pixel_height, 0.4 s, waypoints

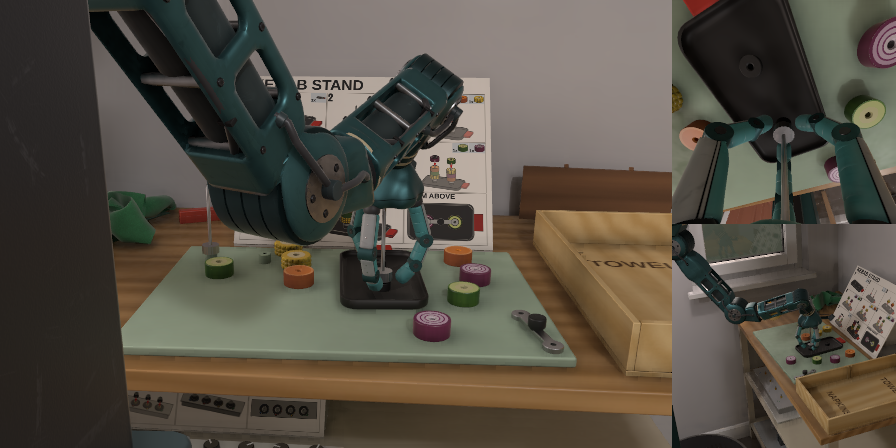R 61 289 759, 1 100 -1, 58 -1 -81, 32, tips 0 -24 153, 21 12 153, -21 12 153. Camera 331, 0 28 96, 100 0 0

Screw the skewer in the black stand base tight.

R381271042499457500499i500500500m500500500
